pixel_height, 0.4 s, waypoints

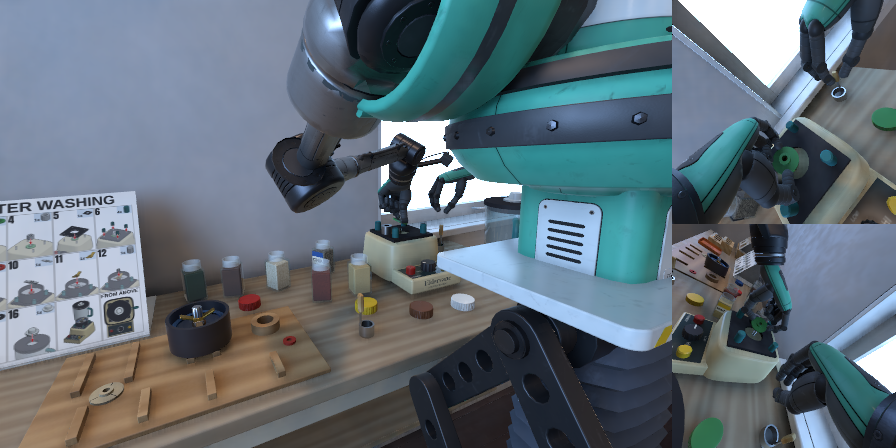R 305 193 942, -26 96 2, -96 -26 6, 10, tips 15 35 124, 21 59 125, 4 60 125, -12 60 122, -27 62 109. L 165 212 863, -1 100 0, 8 0 -100, 21, tips 17 -22 107, 17 -70 108, 6 -44 65, -10 -43 57, -22 -41 52. Base. Camera 343, -1 24 97, 100 3 0

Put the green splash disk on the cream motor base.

R442207150500500500501t500500500i500500500m500500500r500500500l500500500 L398225120500500499485t500496499i501504499m500500501r500500500l500500500 B500500500
